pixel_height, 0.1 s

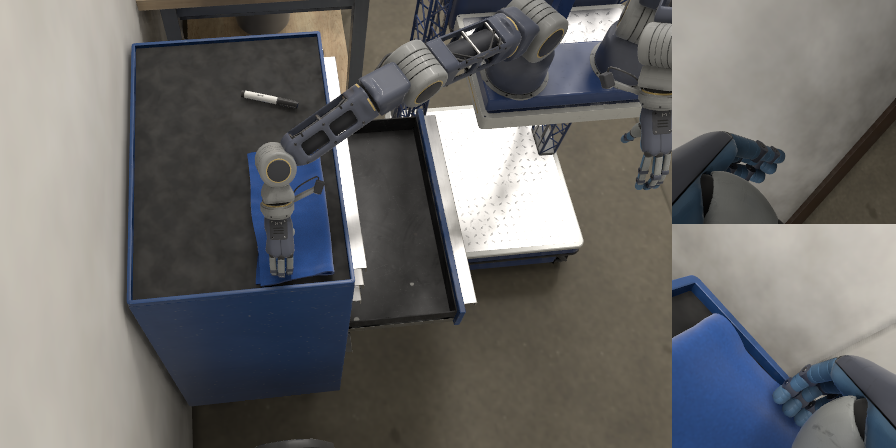R -58 1337 625, 1 100 -2, 5 -2 -100, 42, tips 13 12 104, 18 67 105, 3 67 105, -10 67 102. L 579 1082 710, 0 100 0, -12 0 99, 81, tips 13 10 103, 18 -89 104, 3 -89 105, -11 -90 102. Camera 1745, 3 88 47, 100 -3 0

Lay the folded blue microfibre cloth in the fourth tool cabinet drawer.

R285258402500500500499t500500500i500500500m500500500r500500500 L633160663500500500500
